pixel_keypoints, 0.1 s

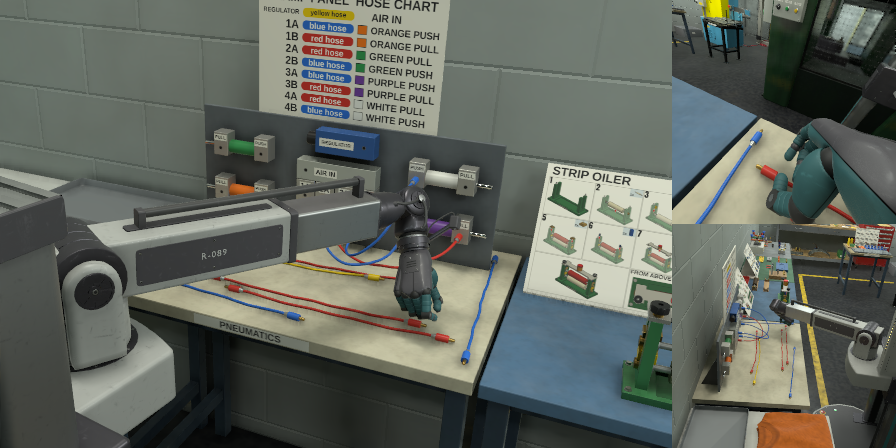R 195 183 1352, 36 88 30, -31 42 -85, 6, tips 17 30 104, 18 65 105, 7 36 87, -9 31 79, -18 32 70. Base. Camera 719, 4 -92 -38

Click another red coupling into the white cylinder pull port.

R583578504605655499602663503t500500500i500500500m500500500r500500499l500500501 B500500500
